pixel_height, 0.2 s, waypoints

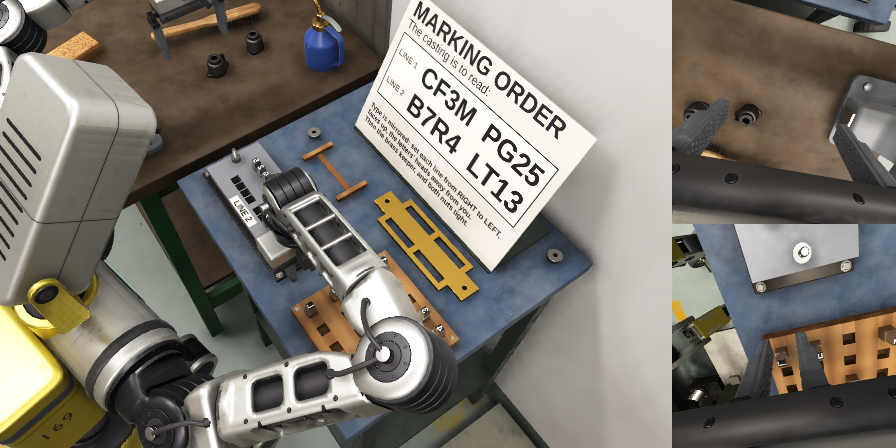R -72 840 442, 0 100 0, 83 0 56, 25. L -283 748 890, 0 100 0, -83 0 -56, 110. Base. Camera 912, -2 85 53, 100 2 0

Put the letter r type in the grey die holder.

R317296071500500500500 L193038164500500500500 B501500500
